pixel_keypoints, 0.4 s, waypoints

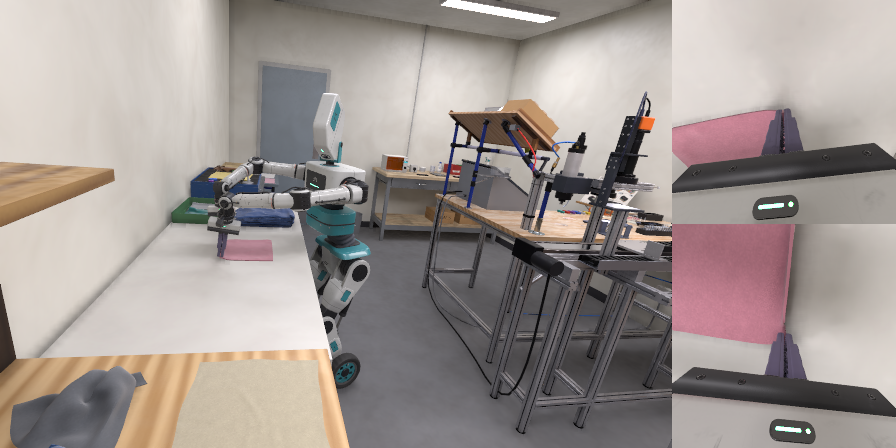R -577 73 1719, -4 98 20, -97 1 -23, 3. L -511 131 1499, -25 87 42, -96 -17 -23, 3. Base. Camera 1455, 9 -95 -29

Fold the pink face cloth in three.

R386485501388520500386520502 L388508500383542501385542499
